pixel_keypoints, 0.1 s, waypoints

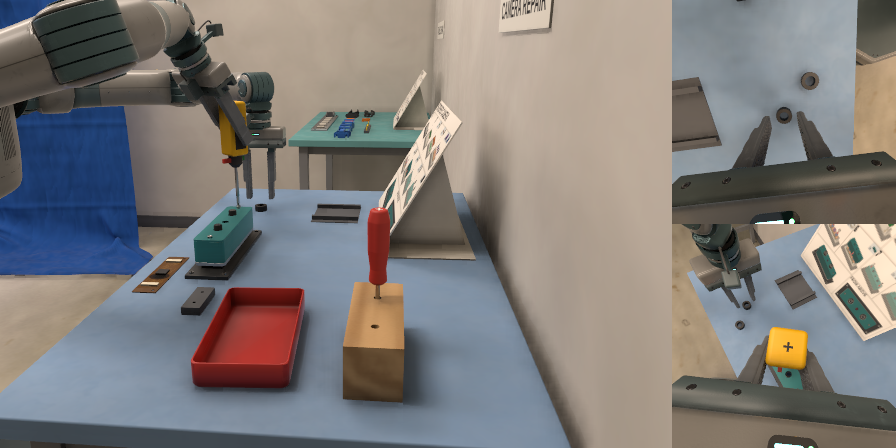R -202 -180 1204, 36 70 62, 73 20 -65, 42. L -188 -76 1461, 0 96 30, -100 -3 10, 44. Camera 402, 0 -96 -30

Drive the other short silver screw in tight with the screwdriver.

R374300502395371499410375504 L422382500412453500437453500
